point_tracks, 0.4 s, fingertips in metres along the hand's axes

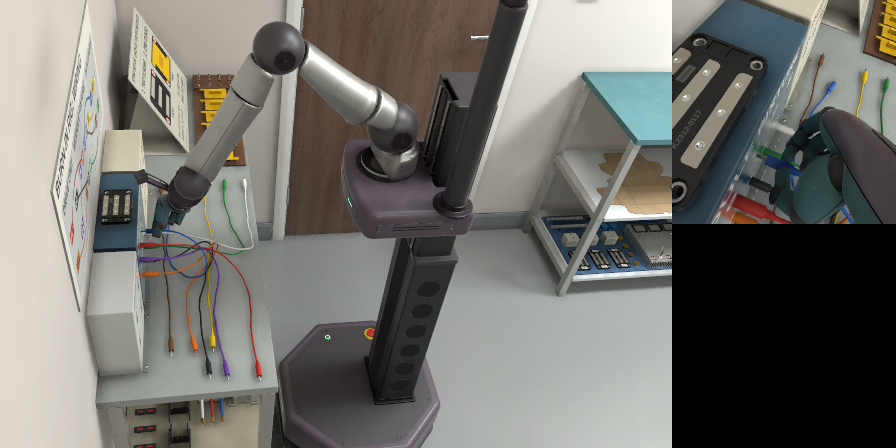R -431 23 1620, -42 83 36, -22 -48 85, 0, tips 18 36 106, 18 57 108, 7 45 63, -10 43 57, -22 41 51. Base. Camera 1295, 11 -72 -68
0: (170.5, 189.9, 1.577)
1: (153.4, 234.9, 1.611)
2: (153.5, 230.7, 1.629)
3 thumb: (0.018, 0.036, 0.106)
4 index: (0.018, 0.057, 0.108)
5 middle: (0.007, 0.045, 0.063)
6 ring: (-0.010, 0.043, 0.057)
7 little: (-0.022, 0.041, 0.051)
base: (0.000, 0.000, 0.000)

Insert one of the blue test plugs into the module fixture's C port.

0: (167.6, 189.5, 1.575)
1: (150.6, 234.6, 1.609)
2: (150.7, 230.5, 1.626)
3 thumb: (0.020, 0.049, 0.099)
4 index: (0.021, 0.044, 0.099)
5 middle: (0.007, 0.045, 0.062)
6 ring: (-0.010, 0.043, 0.056)
